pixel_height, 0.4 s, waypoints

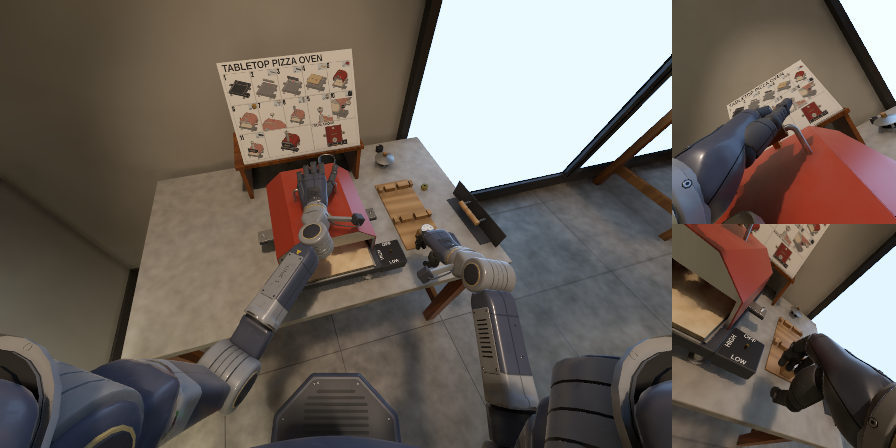R 243 624 357, -3 98 20, -17 -21 96, 34, tips 15 22 124, 21 71 125, 4 71 125, -13 72 122, -27 74 109. L -44 546 542, 1 69 72, 14 72 -68, 0, tips 64 -96 80, 23 -80 105, 5 -84 111, -13 -78 106, -31 -68 91. Base. Head 0 53. Camera 763, 0 80 60, 100 0 0

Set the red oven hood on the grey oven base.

R423253139500500500501t500500500i500500500m500500500r500500500l500500500 L321187211499502500500t501501500i500499500m500499500r500499500l500499500 B500500500 E500500
